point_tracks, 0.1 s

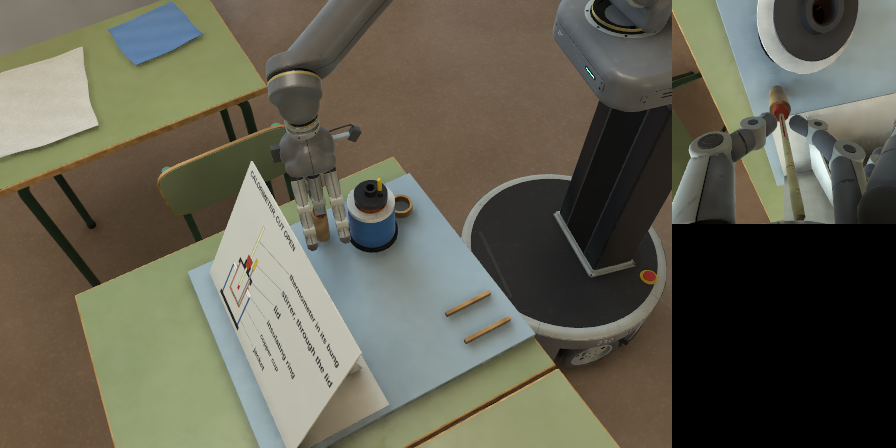R -39 -50 1191, 11 67 74, 22 71 -67, 14, tips 0 -20 175, 30 124 157, 0 16 178, -30 122 160. Base. Camera 1827, -8 -59 -80
0: (306.8, 152.0, 1.102)
1: (313.9, 192.0, 1.202)
2: (317.1, 203.6, 1.179)
3: (0.000, -0.020, 0.175)
4: (0.030, 0.124, 0.157)
5: (0.000, 0.016, 0.178)
6: (-0.030, 0.122, 0.160)
base: (0.000, 0.000, 0.000)

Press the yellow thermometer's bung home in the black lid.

0: (306.8, 152.0, 1.102)
1: (314.2, 193.4, 1.199)
2: (316.8, 202.2, 1.182)
3: (0.000, -0.016, 0.175)
4: (0.030, 0.125, 0.157)
5: (0.000, 0.011, 0.178)
6: (-0.030, 0.125, 0.156)
